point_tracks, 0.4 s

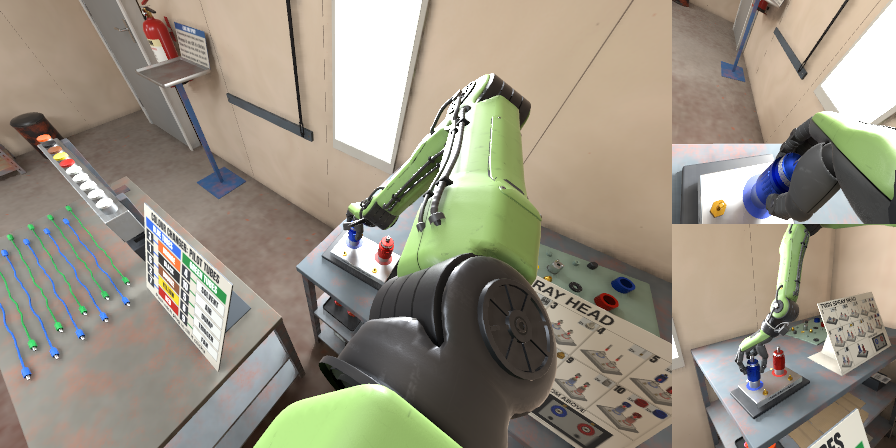R 60 19 829, -3 64 77, -23 -75 61, 37, tips 15 20 124, 24 72 125, 6 73 125, -11 43 56. Base. Head -52 50. Camera 1586, 0 -64 -77
0: (357.9, 202.7, 0.737)
1: (356.6, 236.1, 0.812)
2: (351.6, 222.3, 0.847)
3: (0.015, 0.020, 0.124)
4: (0.024, 0.072, 0.125)
5: (0.006, 0.073, 0.125)
6: (-0.011, 0.043, 0.056)
base: (0.000, 0.000, 0.000)
head: (-0.909, 0.873)

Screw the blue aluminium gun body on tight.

0: (361.6, 202.6, 0.738)
1: (355.4, 234.3, 0.816)
2: (353.6, 223.8, 0.843)
3: (0.016, 0.031, 0.122)
4: (0.023, 0.066, 0.124)
5: (0.006, 0.067, 0.124)
